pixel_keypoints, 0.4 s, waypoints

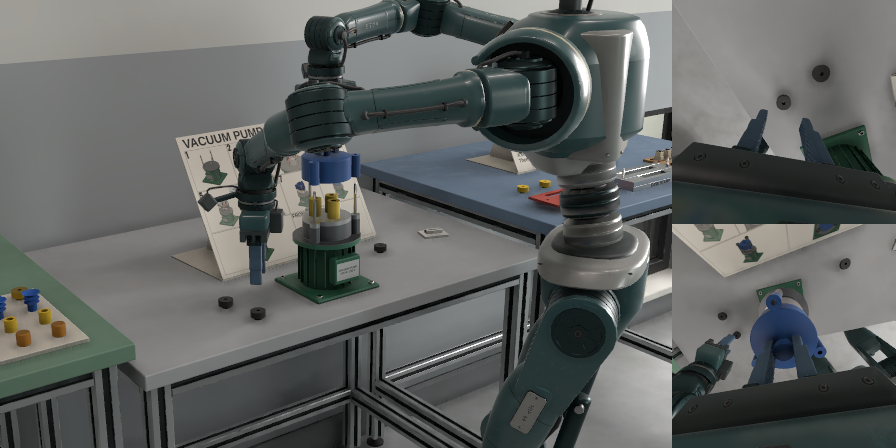R -18 -143 1675, 0 95 31, 80 -19 57, 25. L -137 84 1579, -1 95 30, 3 -30 95, 46. Base. Camera 655, 0 -95 -31

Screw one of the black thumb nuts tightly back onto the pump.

R490293502485389506494387498 L420494505424579505420600505 B500500500
